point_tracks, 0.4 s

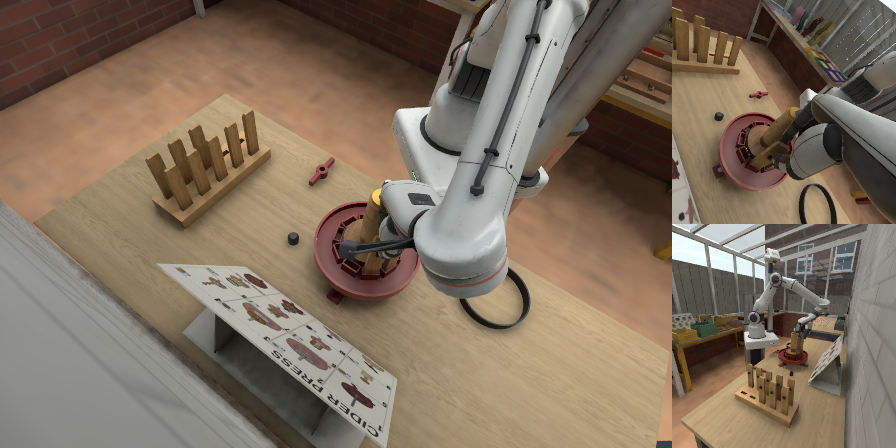R 90 31 658, -9 48 87, 3 -87 49, 5, tips 21 48 177, 22 85 178, 9 62 105, -14 57 94, -30 55 85. Base. Camera 783, 8 -54 -84
0: (399.8, 205.9, 0.554)
1: (383.9, 245.8, 0.652)
2: (383.5, 233.9, 0.664)
3: (0.021, 0.048, 0.177)
4: (0.022, 0.085, 0.178)
5: (0.009, 0.062, 0.105)
6: (-0.014, 0.057, 0.094)
7: (-0.030, 0.055, 0.085)
base: (0.000, 0.000, 0.000)

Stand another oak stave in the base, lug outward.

0: (401.6, 194.7, 0.523)
1: (384.6, 239.2, 0.621)
2: (384.7, 224.5, 0.635)
3: (0.021, 0.044, 0.177)
4: (0.021, 0.089, 0.178)
6: (-0.014, 0.057, 0.093)
